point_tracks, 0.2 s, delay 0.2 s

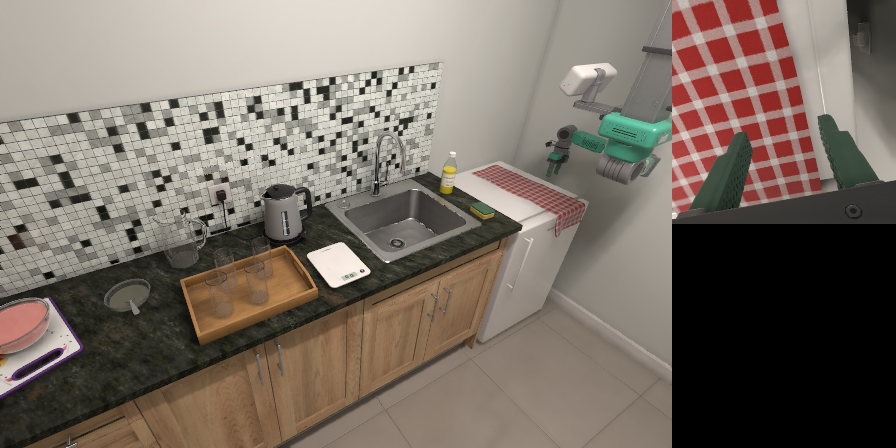R 1160 -272 1961, 0 83 56, 86 -28 42, 54. Base. Camera 1837, -1 -82 -57
0: (559.2, 151.3, 1.893)
1: (547.1, 173.8, 1.945)
2: (555.7, 170.7, 1.976)
base: (0.000, 0.000, 0.000)

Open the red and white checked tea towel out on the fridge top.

0: (550.4, 159.9, 1.951)
1: (539.7, 181.4, 2.005)
2: (546.6, 178.6, 2.033)
